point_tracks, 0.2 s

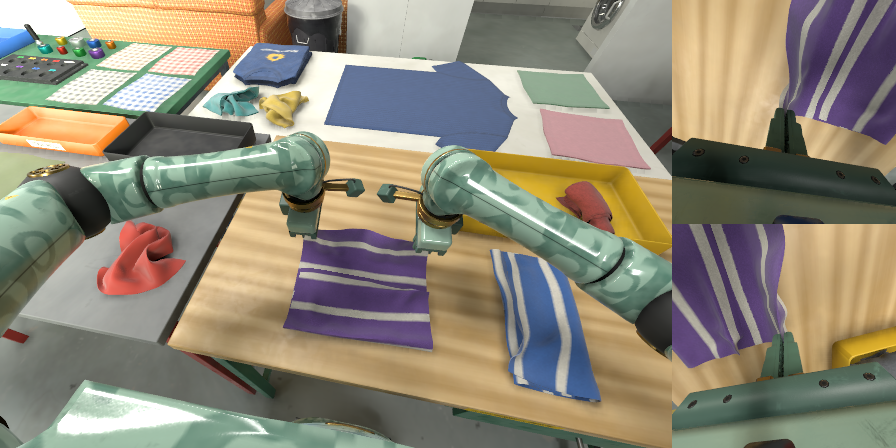R 165 36 571, 2 46 89, 14 -88 45, 3. L -49 10 592, 2 46 89, -12 88 -46, 2. Base. Head 10 52. Camera 1406, 0 -62 -79
0: (435.5, 211.1, 0.465)
1: (418.1, 246.5, 0.566)
2: (418.1, 236.1, 0.576)
10: (304.5, 196.1, 0.486)
11: (310.5, 232.9, 0.587)
12: (312.2, 223.2, 0.597)
base: (0.000, 0.000, 0.000)
head: (0.173, 0.907)

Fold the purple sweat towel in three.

0: (437.5, 223.0, 0.442)
1: (418.8, 254.4, 0.546)
2: (419.1, 241.7, 0.557)
10: (301.7, 206.7, 0.462)
11: (309.2, 238.8, 0.568)
12: (310.7, 229.5, 0.576)
